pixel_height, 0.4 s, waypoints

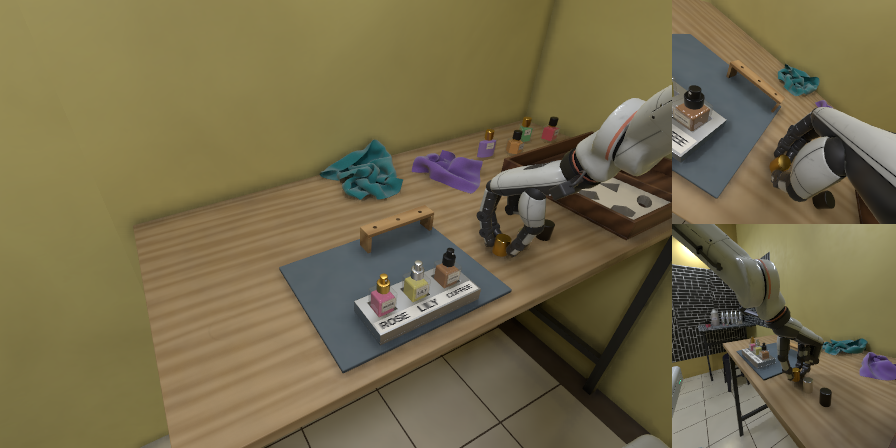R 312 481 606, 0 100 0, -51 0 86, 19, tips 21 45 176, 34 86 178, 9 85 178, -15 61 79, -31 60 72. Camera 513, -2 58 82, 100 3 0

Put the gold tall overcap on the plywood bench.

R502241031500500500485t502511497i499491497m500497499r500501500l501500500
